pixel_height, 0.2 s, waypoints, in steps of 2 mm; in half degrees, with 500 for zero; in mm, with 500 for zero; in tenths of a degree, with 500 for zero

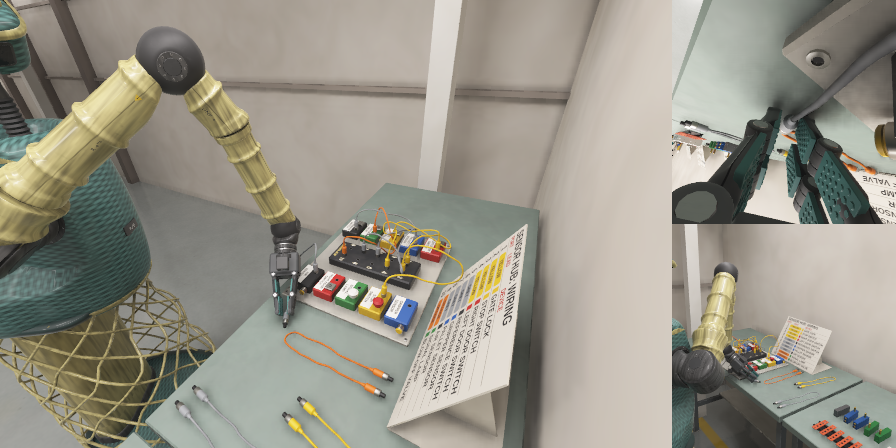R -167 619 590, 2 60 -80, 100 0 2, 18. Base. Camera 1510, -3 52 85, 100 5 0

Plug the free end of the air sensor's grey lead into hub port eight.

R284308444501500500492 B500500500
